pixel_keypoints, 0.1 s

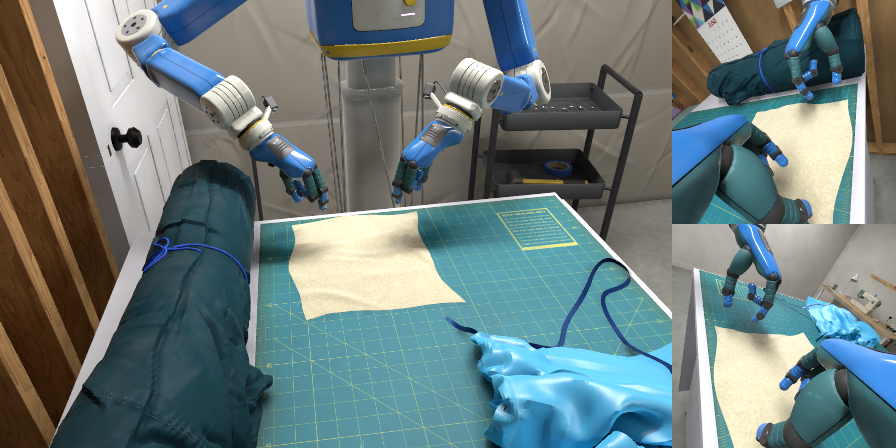R -50 -43 974, 24 74 62, 75 27 -61, 29, tips 15 17 124, 16 77 125, 6 43 74. L 134 -61 984, -16 76 63, 65 -40 65, 29, tips 15 -16 124, 15 -77 125, 6 -44 74. Camera 547, -5 -85 -53

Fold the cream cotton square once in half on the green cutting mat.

R462388519462469511486478513t500500500i500500500m500500500 L577374516574453508559466514t500499500i501499500m500500500
